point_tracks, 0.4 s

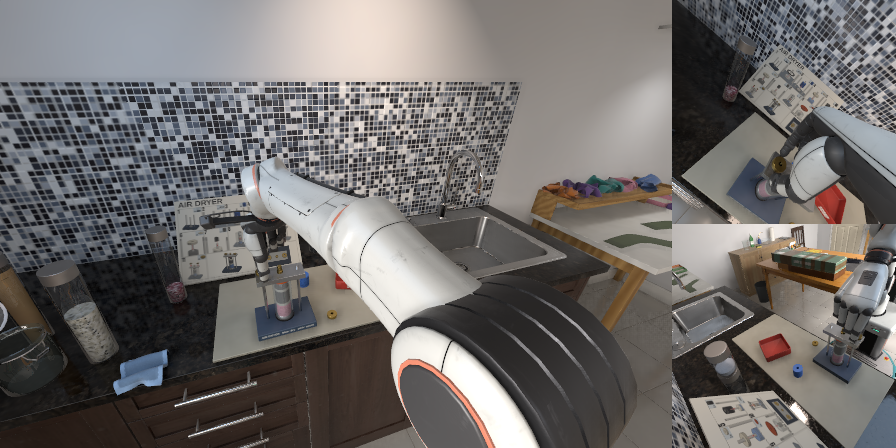R -189 112 702, 0 89 45, -41 -41 81, 20, tips 21 37 177, 21 96 178, 9 62 105, -14 57 94, -30 55 84. Camera 618, 0 -89 -46
0: (254.0, 225.0, 0.648)
1: (261.8, 271.6, 0.686)
2: (258.8, 262.9, 0.718)
3: (0.021, 0.037, 0.177)
4: (0.021, 0.096, 0.178)
5: (0.009, 0.062, 0.105)
6: (-0.014, 0.057, 0.094)
7: (-0.030, 0.055, 0.084)

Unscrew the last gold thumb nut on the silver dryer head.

0: (253.6, 225.3, 0.647)
1: (257.3, 272.3, 0.684)
2: (262.9, 262.8, 0.720)
4: (0.021, 0.095, 0.178)
